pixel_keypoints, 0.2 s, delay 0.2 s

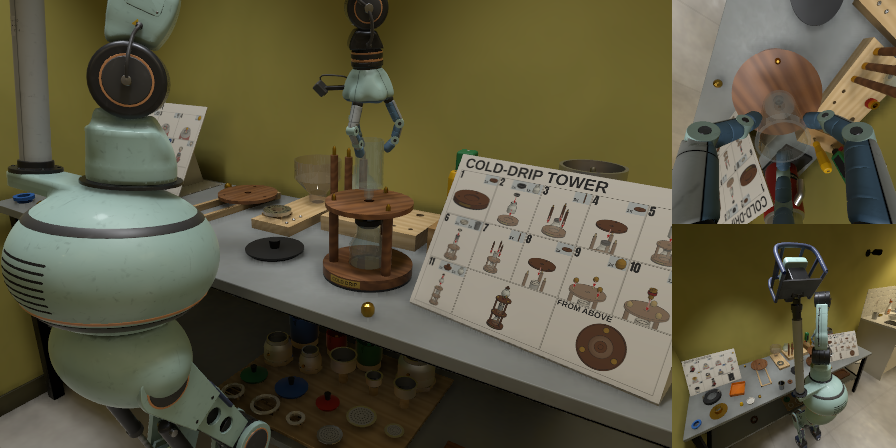R 66 -154 1023, 5 91 41, 54 -37 75, 53, tips 0 -36 146, 29 16 146, -30 16 146. Base. Camera 473, 0 -94 -34

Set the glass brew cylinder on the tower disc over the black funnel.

R531297503525395509539384498t500512497i487493496m513490495
